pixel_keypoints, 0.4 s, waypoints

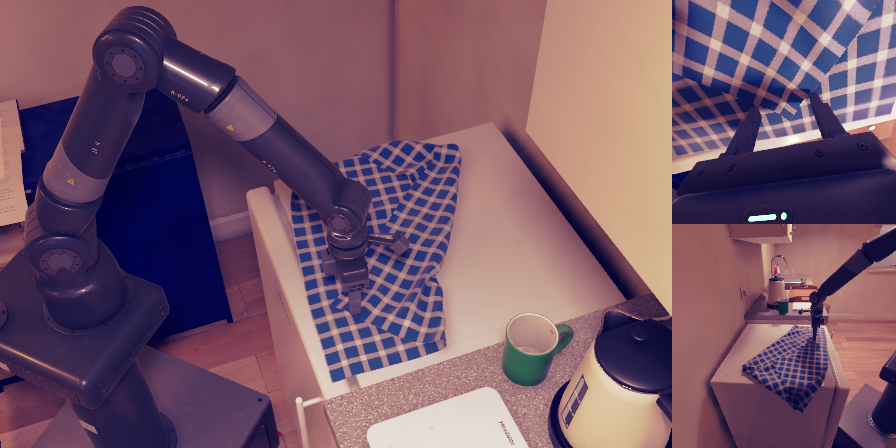R 25 123 1459, 4 68 74, 23 71 -66, 68. Camera 2038, -5 -67 -74

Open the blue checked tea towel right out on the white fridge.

R513542505509579504519634504
